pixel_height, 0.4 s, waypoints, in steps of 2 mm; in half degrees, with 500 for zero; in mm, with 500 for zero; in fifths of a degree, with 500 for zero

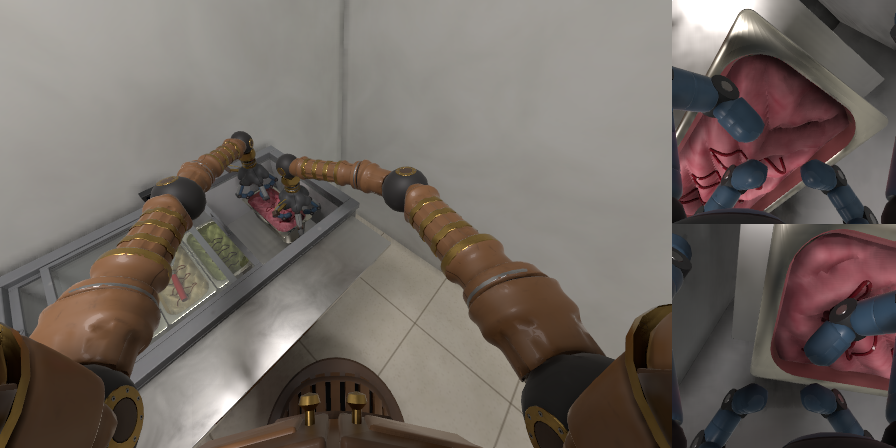R -162 755 636, 0 100 0, -24 0 97, 122, tips 0 -108 180, 35 0 132, 0 34 132, -34 0 132. L -362 756 784, 0 100 0, -62 0 79, 134, tips 0 120 175, 34 0 132, 0 -34 132, -34 0 132. Head -1 51. Camera 1544, 0 78 63, 100 0 0

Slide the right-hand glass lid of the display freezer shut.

R295204438500500500508t500492498i500500500m500500500r499500500 L254183436500500500501t500500500i500500500m500500500r500500500
